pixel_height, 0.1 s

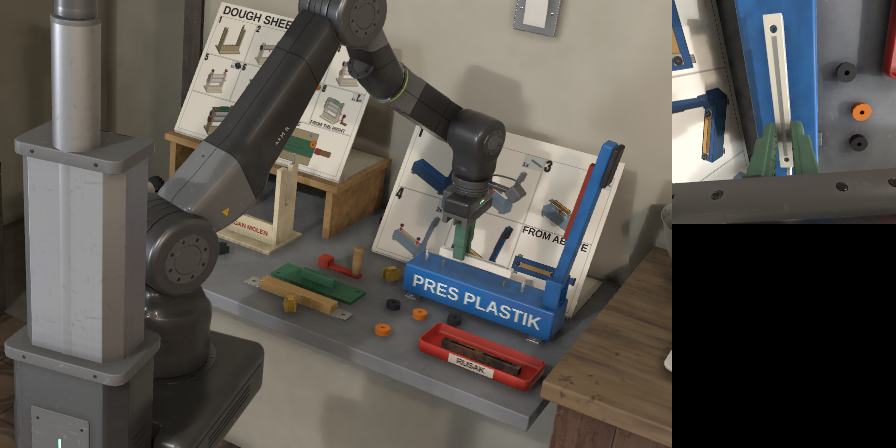R 302 763 1653, 3 100 6, -52 7 -85, 13. Base. Camera 866, 4 40 91, 100 -10 0

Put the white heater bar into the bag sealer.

R461253096500500500487 B500500500
